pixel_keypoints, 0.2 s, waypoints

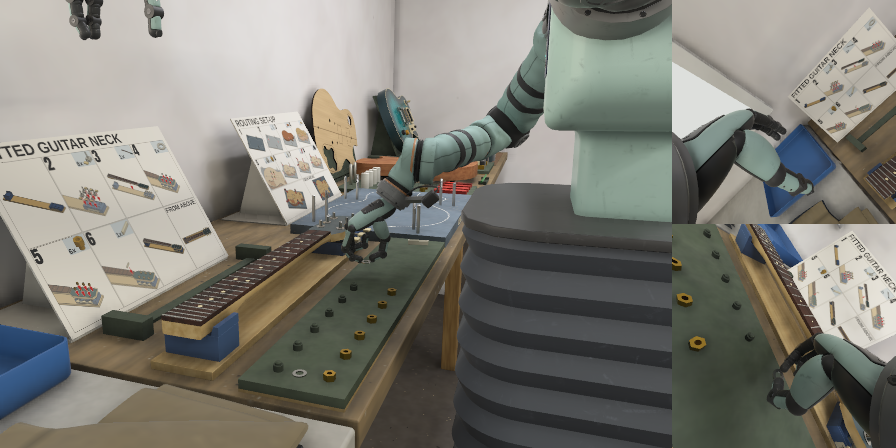R 50 68 996, 0 97 24, -99 4 -14, 5, tips 15 25 91, 15 49 92, 5 37 55. L -227 -208 598, 0 97 24, 94 8 -32, 70, tips 12 2 105, 18 -80 105, 3 -81 105. Base. Camera 329, 0 -97 -24

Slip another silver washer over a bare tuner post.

R531447522535545521524545522t501506498i501495498m500500500 L276088500322204501253208501t500499500i500500500m500500500 B500500500
